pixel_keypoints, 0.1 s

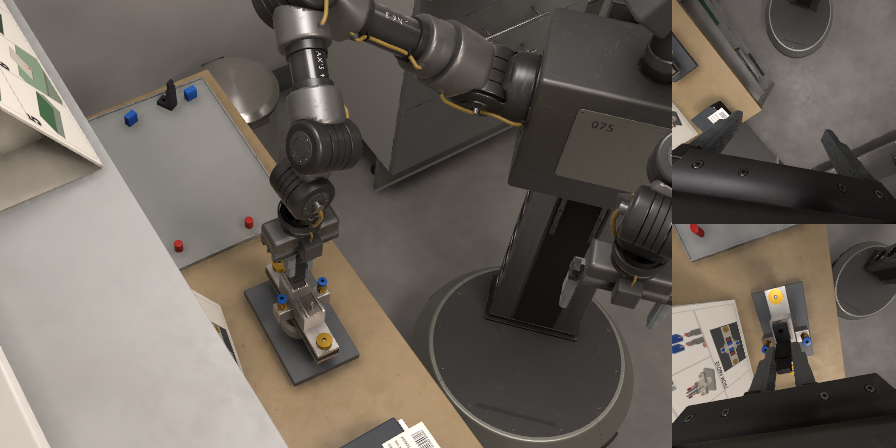R -59 65 1566, -5 57 82, 88 -36 31, 21. L 376 116 1357, -5 57 82, 97 24 -11, 110. Base. Camera 1502, 5 -57 -82

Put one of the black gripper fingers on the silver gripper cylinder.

R464498503454567504470557502 L795554500 B500500500
